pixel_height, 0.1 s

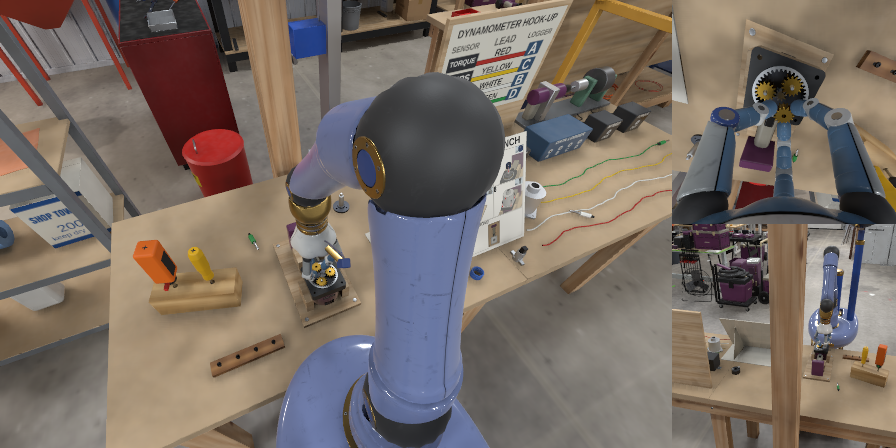R -45 611 386, 0 100 0, -98 0 -21, 19, tips 0 -18 146, 15 9 147, -15 9 146. Base. Camera 733, 0 77 64, 100 0 0

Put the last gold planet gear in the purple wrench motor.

R315266119500500500485t500508497i489495495m510494495 B500500500
